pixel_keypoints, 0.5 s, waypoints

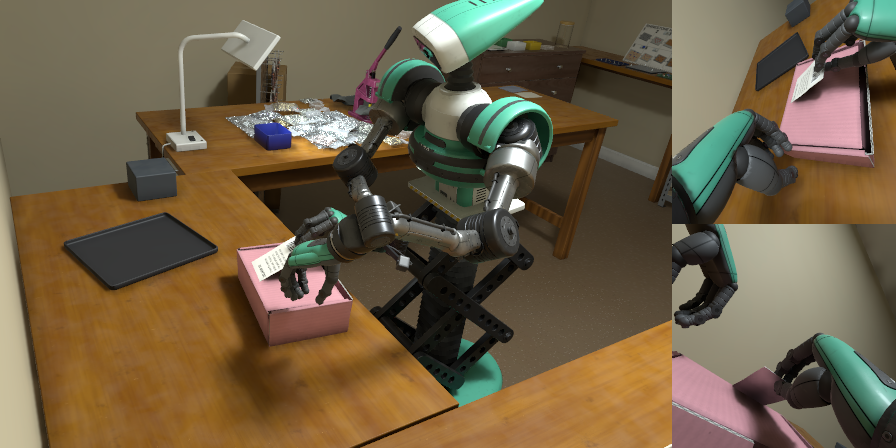R -68 43 1173, -91 42 -6, -31 -76 -57, 0, tips 15 43 124, 23 53 125, 6 54 124, -10 43 56, -22 42 51. L -43 123 1026, -12 87 48, 83 35 -43, 20, tips 15 -29 124, 21 -64 126, 4 -64 126, -12 -65 122, -27 -67 109. Base. Camera 1525, 8 -89 -46

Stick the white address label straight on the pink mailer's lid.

R521503507474551514470541513t501510496i499494498m500494498r501499500l501500500 L463489560467580553450565558t500500500i500500500m500500500r500500500l500499500 B500500500
